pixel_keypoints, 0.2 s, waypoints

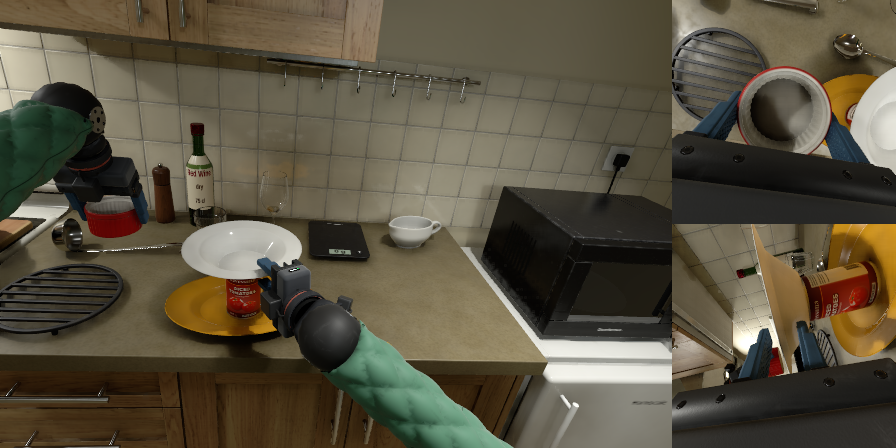R -127 89 674, -57 -32 76, -4 93 36, 30. L -404 -18 687, -13 65 75, 99 5 12, 89. Camera 538, 10 -90 -43

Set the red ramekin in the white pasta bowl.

R465623491430540481431607503 L256409500308486499251482501
